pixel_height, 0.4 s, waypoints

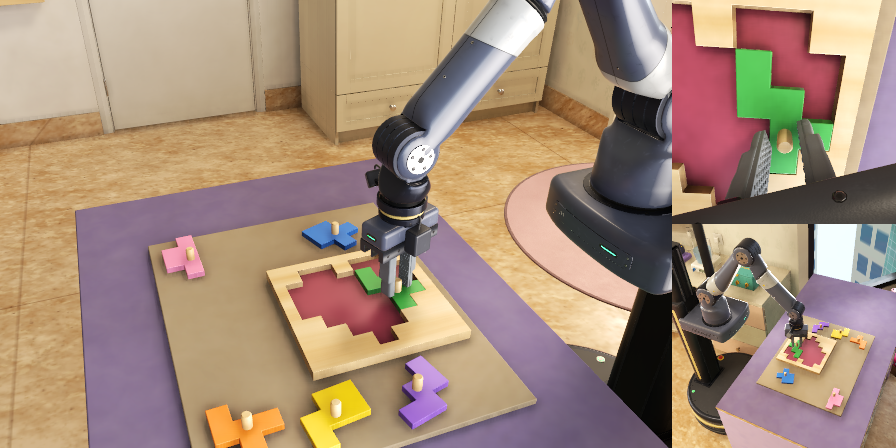R 91 581 749, 0 100 1, 76 -1 65, 26. Base. Camera 621, 0 54 84, 100 0 0

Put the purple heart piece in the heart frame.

R396273056500500500501 B500500500
